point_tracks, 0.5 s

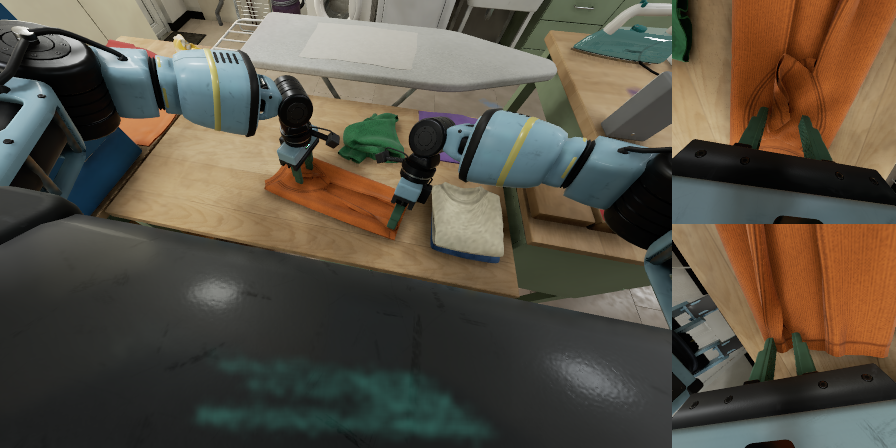R 144 -9 558, -20 76 62, 41 -51 76, 24. L -88 -143 623, 0 45 89, -45 80 -40, 44. Base. Head 11 63. Camera 1320, 0 -46 -89
0: (412.8, 176.6, 0.484)
1: (390.9, 223.9, 0.541)
2: (394.6, 215.2, 0.575)
10: (296.9, 137.2, 0.516)
11: (297.3, 179.7, 0.610)
12: (309.0, 163.5, 0.636)
base: (0.000, 0.000, 0.000)
head: (0.201, 1.098)

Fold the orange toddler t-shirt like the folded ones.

0: (407.5, 189.1, 0.457)
1: (389.0, 228.1, 0.546)
2: (394.7, 215.2, 0.568)
10: (298.9, 138.7, 0.518)
11: (299.0, 180.8, 0.613)
12: (310.6, 164.7, 0.638)
head: (0.203, 1.098)
